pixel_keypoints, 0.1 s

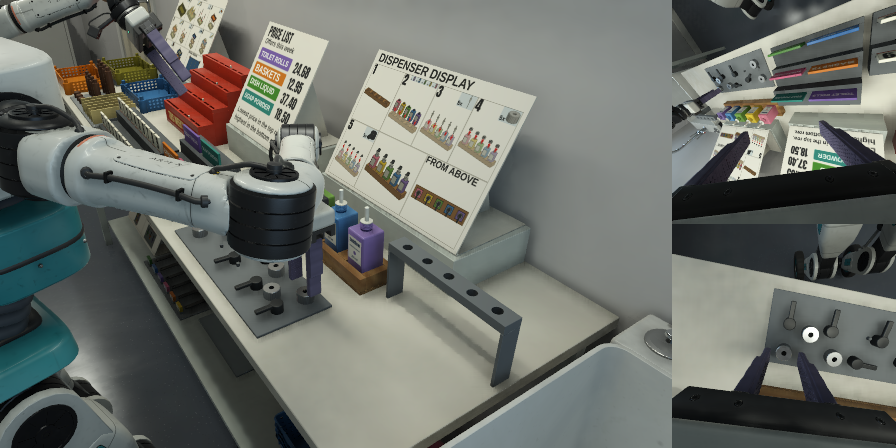R -56 99 960, 1 86 51, -58 -41 70, 50. L -355 -326 1245, 60 78 20, -32 0 95, 128. Base. Camera 1445, 0 -86 -51

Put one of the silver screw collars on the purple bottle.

R465498502 B500500500
